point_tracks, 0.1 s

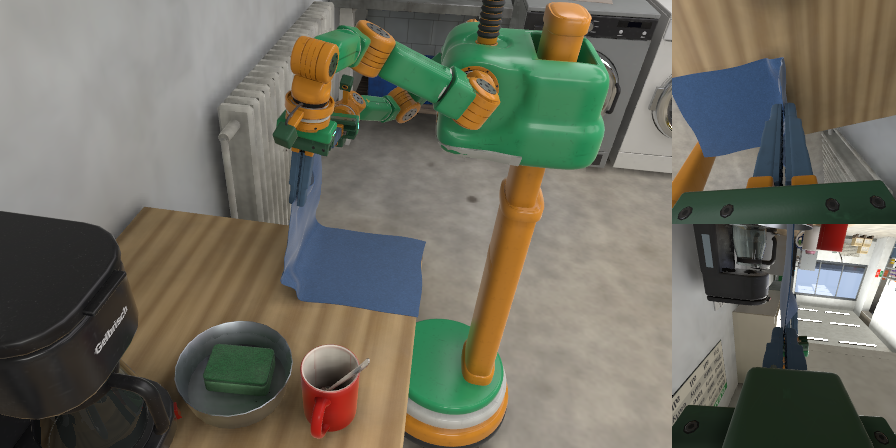R -27 -142 981, -26 53 -80, 97 16 -20, 2. L -61 -43 834, -14 77 62, -96 -27 12, 2. Camera 1516, 1 -80 -60
0: (337.1, 123.7, 1.078)
1: (315.3, 147.1, 0.984)
2: (326.5, 148.7, 0.979)
10: (305.2, 130.0, 0.759)
11: (290.6, 194.1, 0.835)
12: (303.6, 197.7, 0.832)

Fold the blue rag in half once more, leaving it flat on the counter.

0: (337.2, 123.7, 1.078)
1: (315.9, 147.2, 0.983)
2: (326.0, 148.6, 0.979)
10: (305.2, 130.0, 0.759)
11: (291.4, 194.2, 0.835)
12: (303.2, 197.5, 0.832)
